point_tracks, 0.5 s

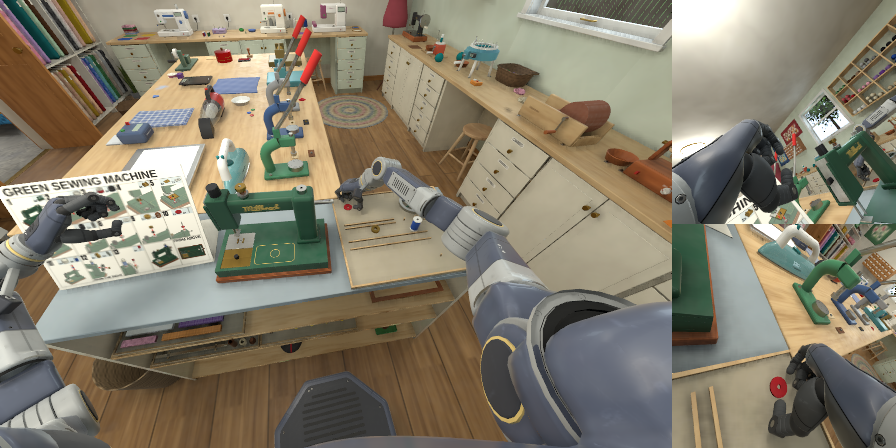R 49 -70 851, 0 65 76, -78 -48 40, 25, tips 16 19 106, 16 75 107, 6 43 74, -10 41 66, -21 39 59. L -451 -21 475, 68 -20 70, -29 81 51, 12, tips 17 -28 106, 17 -66 108, 6 -43 74, -10 -40 66, -21 -39 59. Base. Head -11 50. Camera 623, 0 -64 -77
0: (349.3, 179.5, 0.760)
1: (352.6, 207.2, 0.842)
2: (343.1, 202.0, 0.860)
3: (0.016, 0.019, 0.106)
4: (0.016, 0.075, 0.107)
5: (0.006, 0.043, 0.074)
6: (-0.010, 0.041, 0.066)
7: (-0.021, 0.039, 0.059)
10: (29.2, 224.9, 0.390)
11: (123.6, 219.3, 0.483)
12: (120.6, 206.8, 0.467)
13: (0.017, -0.028, 0.106)
14: (0.017, -0.066, 0.108)
15: (0.006, -0.043, 0.074)
16: (-0.010, -0.040, 0.066)
17: (-0.021, -0.039, 0.059)
base: (0.000, 0.000, 0.000)
head: (-0.200, 0.869)

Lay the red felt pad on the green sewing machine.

0: (348.6, 181.0, 0.766)
1: (352.0, 208.4, 0.848)
2: (342.5, 203.2, 0.866)
3: (0.016, 0.018, 0.106)
7: (-0.021, 0.039, 0.060)
10: (29.1, 225.0, 0.390)
11: (123.5, 219.3, 0.483)
12: (120.6, 206.9, 0.467)
15: (0.006, -0.044, 0.073)
